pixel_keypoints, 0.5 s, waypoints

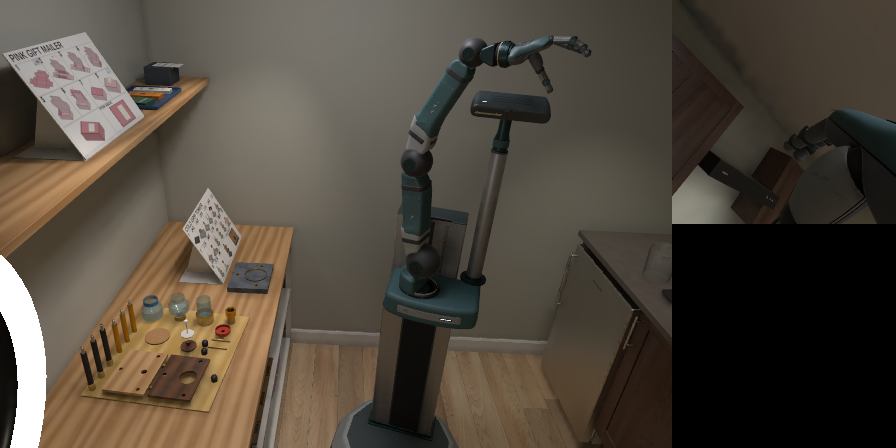R 564 -375 1214, 70 71 -12, 43 -55 -72, 96, tips 15 -12 123, 21 106 124, 4 106 125. Base. Camera 1252, 4 -88 -47

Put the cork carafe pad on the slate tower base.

R692222499710297500746242500 B584490364
